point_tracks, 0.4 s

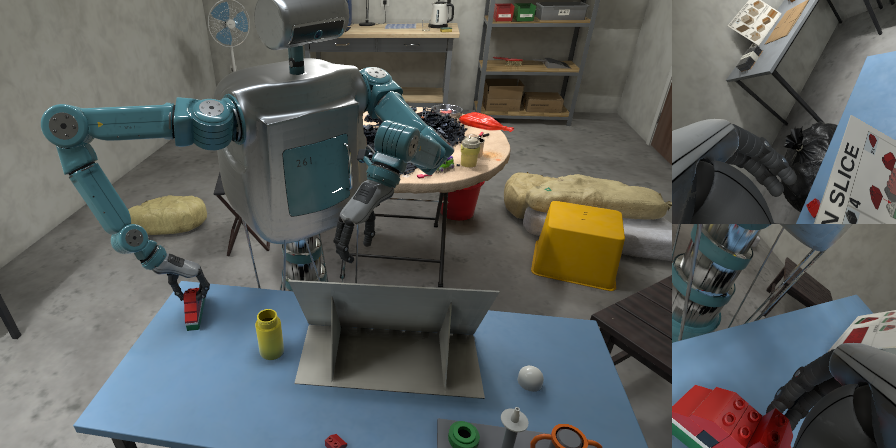R -380 185 1227, 3 85 53, 99 -8 8, 26, tips 14 24 124, 24 65 125, 6 65 125. L 42 47 928, 3 86 51, 66 -41 64, 48, tips 15 -15 124, 24 -78 126, 6 -78 125. Base. Camera 859, -3 -86 -52
0: (181.0, 256.5, 1.164)
1: (181.4, 294.5, 1.225)
2: (199.2, 292.9, 1.229)
3: (0.014, 0.024, 0.124)
4: (0.024, 0.065, 0.125)
5: (0.006, 0.065, 0.125)
10: (355.8, 193.1, 0.866)
11: (366.8, 239.6, 0.949)
12: (345.4, 254.6, 0.906)
13: (0.015, -0.015, 0.124)
14: (0.024, -0.078, 0.126)
15: (0.006, -0.078, 0.125)
base: (0.000, 0.000, 0.000)

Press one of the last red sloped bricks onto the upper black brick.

0: (180.3, 257.0, 1.164)
1: (179.6, 295.1, 1.225)
2: (199.6, 293.2, 1.229)
3: (0.014, 0.022, 0.125)
4: (0.024, 0.069, 0.125)
5: (0.006, 0.069, 0.124)
10: (355.4, 193.2, 0.865)
11: (366.5, 239.6, 0.949)
12: (345.0, 254.7, 0.906)
15: (0.006, -0.077, 0.125)
